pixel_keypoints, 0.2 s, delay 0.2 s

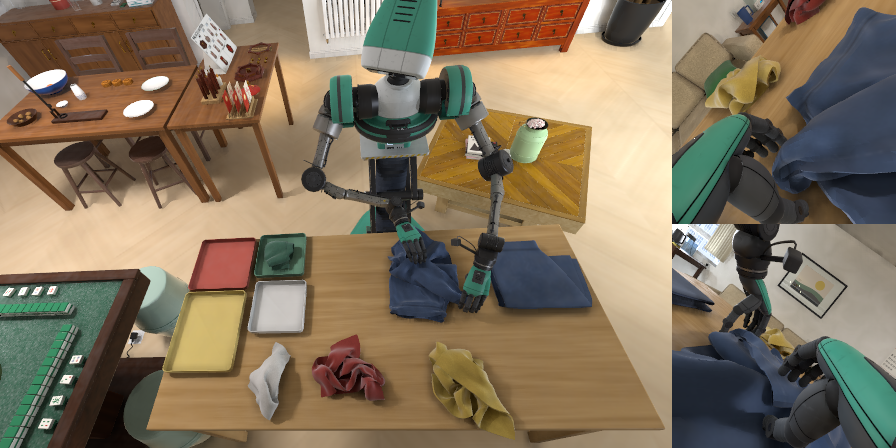R 312 124 1222, 26 94 22, 17 18 -97, 50, tips 15 14 124, 21 79 126, 4 79 125, -13 80 122, -28 81 109. L 450 254 1130, 7 64 76, 44 -71 56, 68, tips 15 -5 124, 21 -88 126, 4 -88 125, -13 -89 122, -28 -90 109. Base. Camera 1108, -9 -61 -79

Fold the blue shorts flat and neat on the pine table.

R574504498577545503586553494t500500500i500500500m500500500r500500500l500500500 L636582505630592507623626502t500500500i500500500m500500500r500500500l500499500 B500500500
